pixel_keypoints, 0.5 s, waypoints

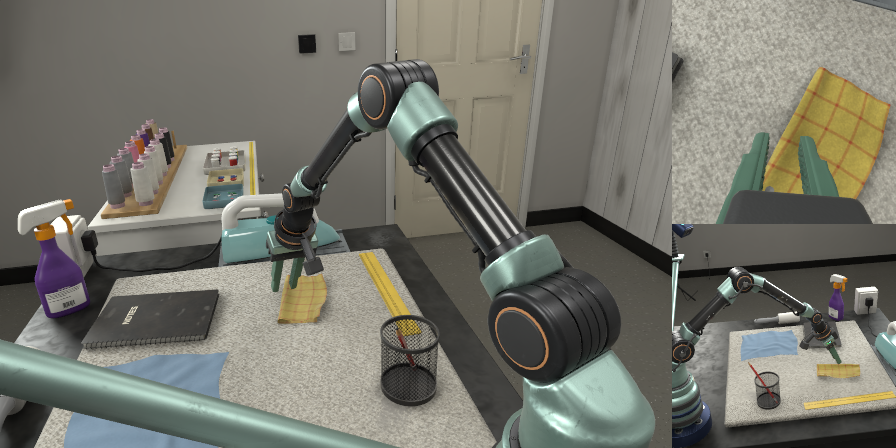R -98 113 923, -19 68 71, 92 -13 37, 24. Camera 1293, -4 -91 -40

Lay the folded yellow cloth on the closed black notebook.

R457543510441604510460599508
